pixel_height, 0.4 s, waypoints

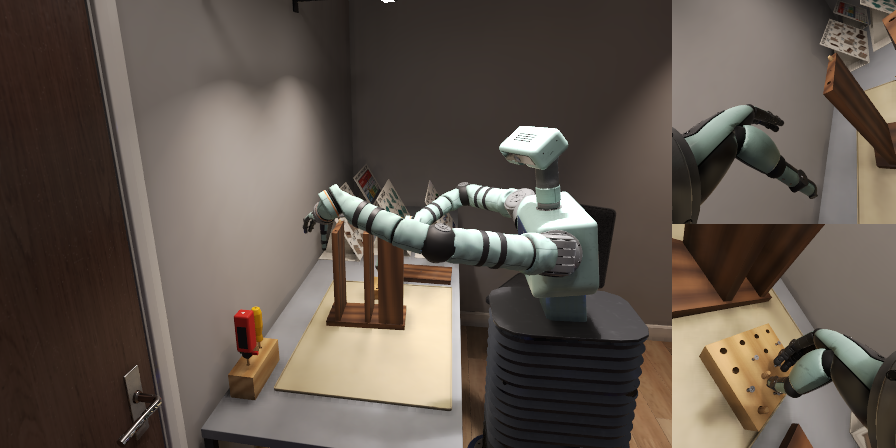R 166 742 1684, 0 100 0, -100 0 -6, 17, tips 13 25 104, 20 54 105, 5 54 105. L -76 470 1338, -14 96 23, 48 27 -84, 81, tips 13 10 103, 17 -89 104, 4 -90 105. Base. Camera 821, -1 31 95, 100 4 0

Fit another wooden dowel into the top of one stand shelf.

R387273077500500501499t500500500i500500500m500500500 L315237351500500500499t500499500i500500501m500500500 B500500500
